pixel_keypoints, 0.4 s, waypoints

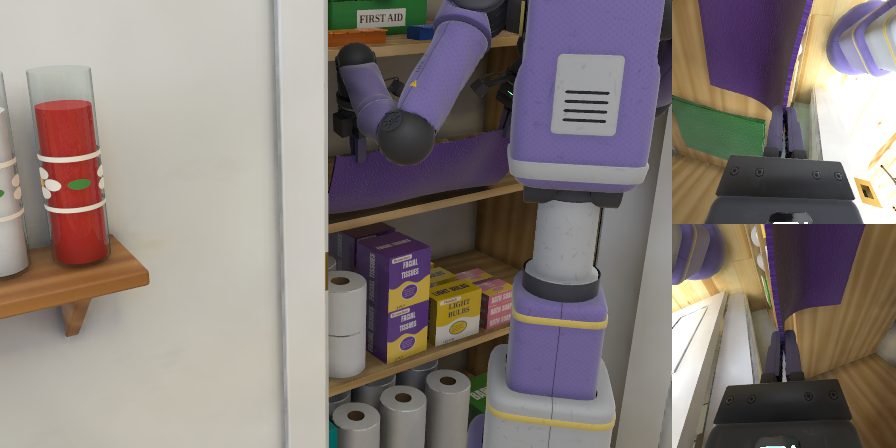R 337 -187 1464, -17 80 57, -51 -56 65, 3. L 40 -125 1321, 4 79 61, 52 50 -69, 3. Camera 1357, 0 -94 -34

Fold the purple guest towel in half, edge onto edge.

R678283519655358530650350526 L517310524510392535505382530
